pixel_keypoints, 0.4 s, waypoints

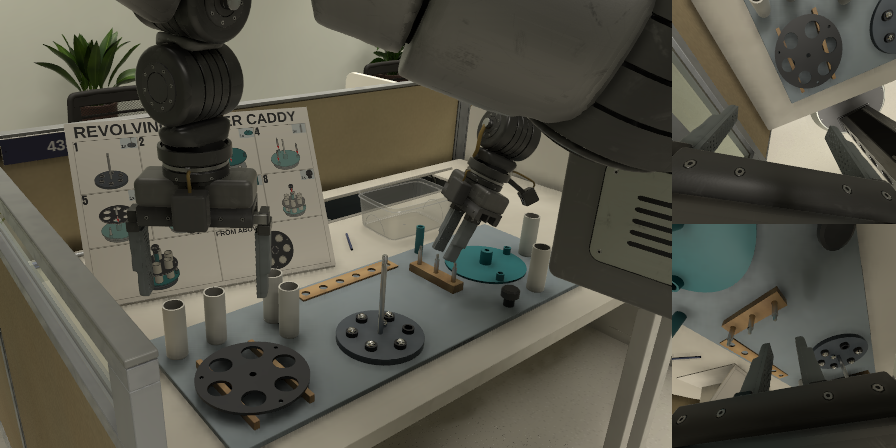R 180 41 1006, -42 87 26, 31 41 -86, 29. L -138 62 643, -2 92 39, 100 2 1, 110. Base. Camera 1268, 3 -92 -39

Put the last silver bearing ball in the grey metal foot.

R618446470580544457598560465 L361424500 B500500500
